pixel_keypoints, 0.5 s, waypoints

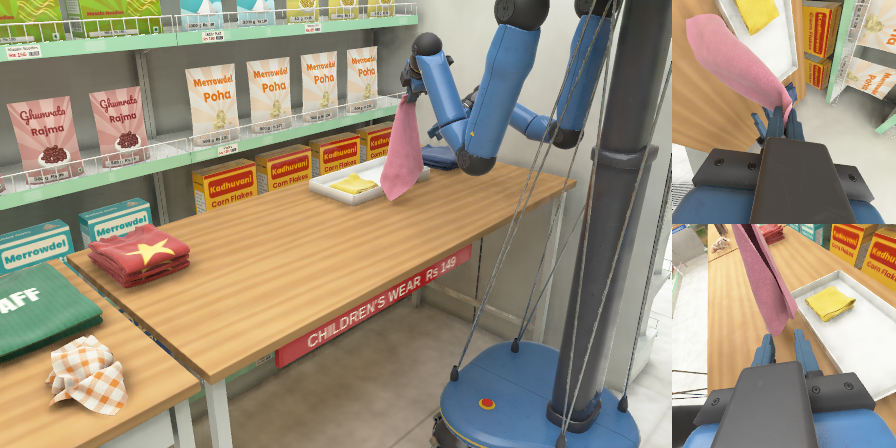R 323 -291 1806, -76 62 -22, -47 -28 84, 30. L 225 -380 1665, -6 37 93, -19 -92 35, 7. Base. Camera 1454, -1 -92 -40

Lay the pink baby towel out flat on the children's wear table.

R612332512595365506583363504 L579272499573302500575317498 B500500500
